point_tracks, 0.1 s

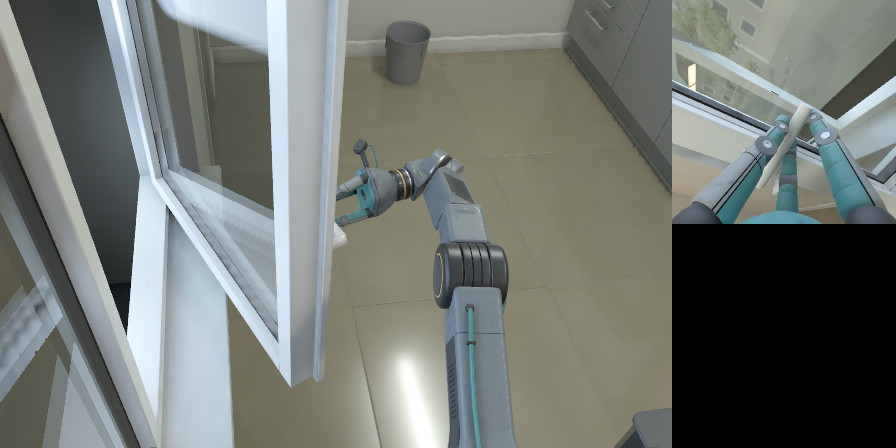R -34 -35 1143, -93 24 -29, -5 68 73, 30, tips 0 0 151, 21 25 157, -25 25 157. Camera 1989, 5 -68 -73
0: (376.5, 189.1, 1.178)
1: (316.8, 194.0, 1.125)
2: (315.9, 213.3, 1.161)
3: (0.000, 0.000, 0.151)
4: (0.021, 0.025, 0.157)
5: (-0.025, 0.025, 0.157)

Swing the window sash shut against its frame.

0: (374.9, 191.5, 1.179)
1: (315.1, 196.4, 1.126)
2: (314.5, 216.5, 1.163)
3: (0.000, 0.044, 0.119)
4: (0.009, 0.011, 0.154)
5: (-0.011, 0.007, 0.154)
